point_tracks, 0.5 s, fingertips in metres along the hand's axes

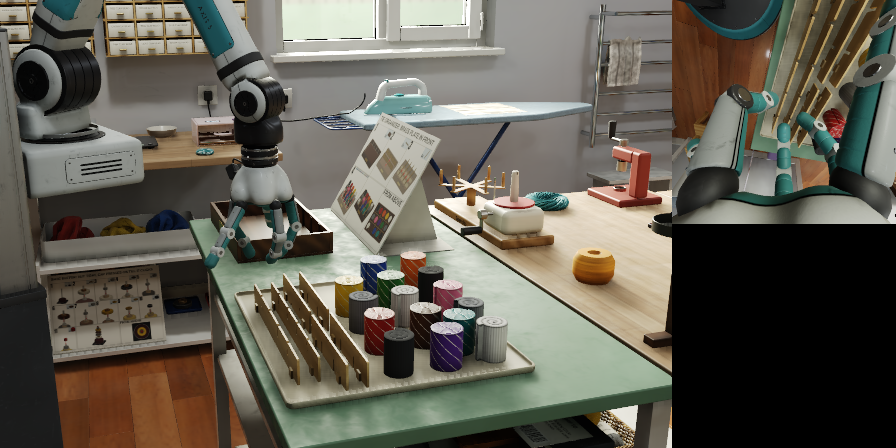R -121 46 1343, 1 96 29, 94 9 -33, 33, tips 0 -24 147, 113 -37 129, 15 20 146, -15 20 146, -113 -37 129. Base. Camera 1396, -1 -96 -28
0: (259.8, 180.3, 1.308)
1: (248.3, 248.8, 1.352)
2: (277.1, 251.9, 1.334)
3 thumb: (0.000, -0.024, 0.147)
4 index: (0.113, -0.037, 0.129)
5 middle: (0.015, 0.020, 0.146)
6 ring: (-0.015, 0.020, 0.146)
7 little: (-0.113, -0.037, 0.129)
base: (0.000, 0.000, 0.000)

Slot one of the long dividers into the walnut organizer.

0: (264.6, 192.5, 1.320)
1: (251.5, 261.5, 1.356)
2: (282.7, 261.7, 1.353)
3 thumb: (0.000, -0.025, 0.147)
